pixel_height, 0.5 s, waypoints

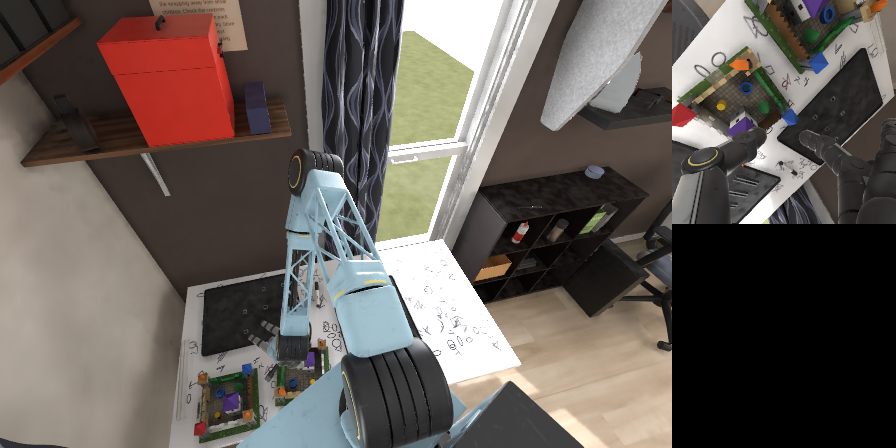R -182 1085 417, -23 93 28, -79 -35 51, 44, tips 0 -36 175, 30 123 159, 0 31 177, -30 121 160. Base. Camera 1307, 0 72 69, 100 0 0

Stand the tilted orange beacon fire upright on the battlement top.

R286358216514464503495t500503500i500502498m500497500r500503497 B501500500
